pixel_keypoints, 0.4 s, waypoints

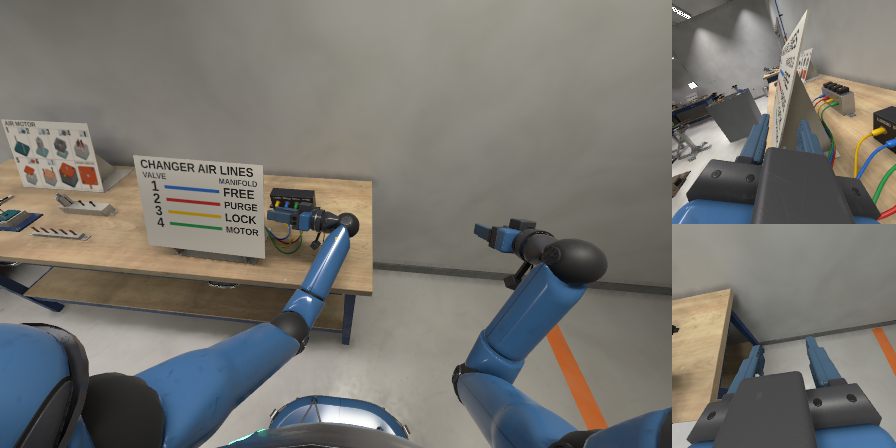R 409 17 595, 8 -20 98, 100 7 -7, 61. L -186 -33 700, -97 -17 16, 20 -27 94, 41. Base. Camera 683, 0 -69 -73

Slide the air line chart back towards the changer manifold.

R688528500636507501674510499 L484498421450482450435494394 B500500500
